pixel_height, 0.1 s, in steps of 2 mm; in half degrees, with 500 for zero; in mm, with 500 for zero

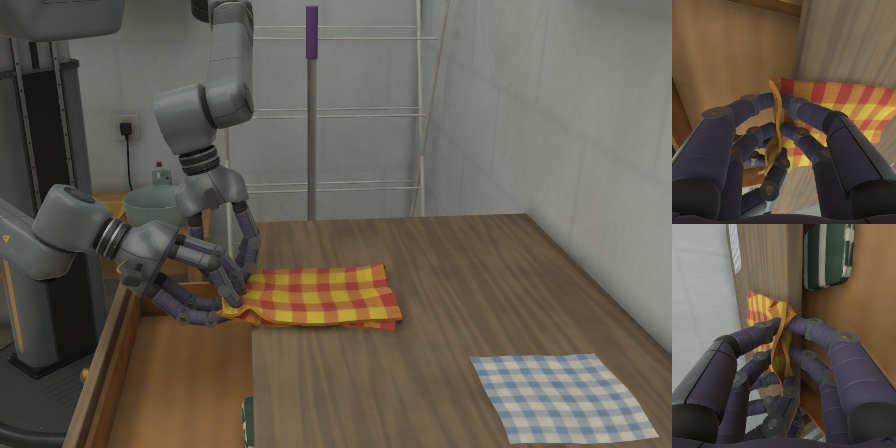R -153 511 952, 88 48 -5, -48 87 -5, 2, tips 22 -8 176, 22 13 176, -22 10 176, -22 -10 176. L -153 508 1040, 27 96 -5, 94 -25 22, 0, tips 21 1 175, 22 -18 176, -22 -18 176, -22 3 176. Camera 1314, 1 38 93, 100 -1 0

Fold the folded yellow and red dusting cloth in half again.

R230298402501500500498t500535477i500452468m500452466r500547466 L237271402501499500499t500468477i500549469m500550468r500453463
